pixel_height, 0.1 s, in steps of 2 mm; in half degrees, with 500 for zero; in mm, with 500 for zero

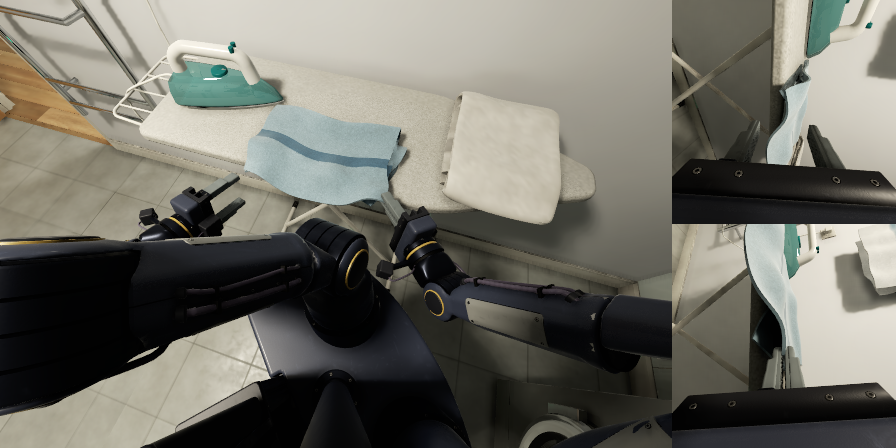R 107 490 299, -38 13 91, 5 -99 16, 3. L -214 491 320, 53 25 81, 8 -97 25, 60. Camera 1404, 0 90 44, 100 0 0

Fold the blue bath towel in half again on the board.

R385191465500503500497
